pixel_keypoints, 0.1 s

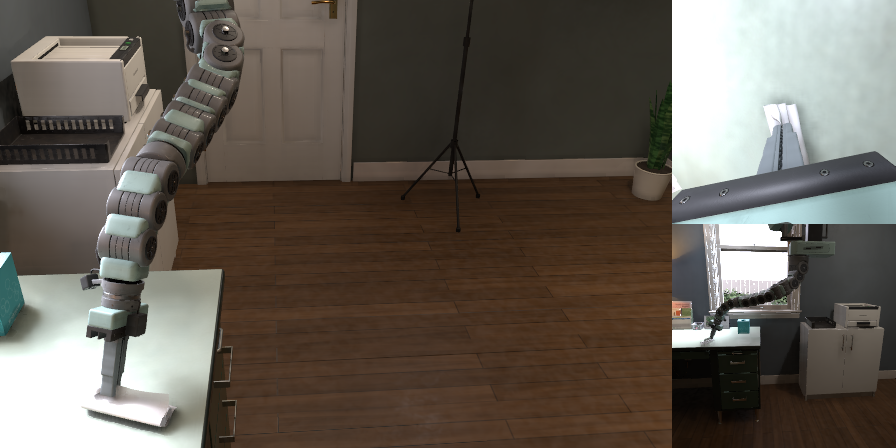R -390 283 1071, -14 99 6, 23 -2 97, 2. Base. Camera 1565, 2 -87 -49

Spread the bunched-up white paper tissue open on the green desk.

R280624501269729496274725492 B500500500
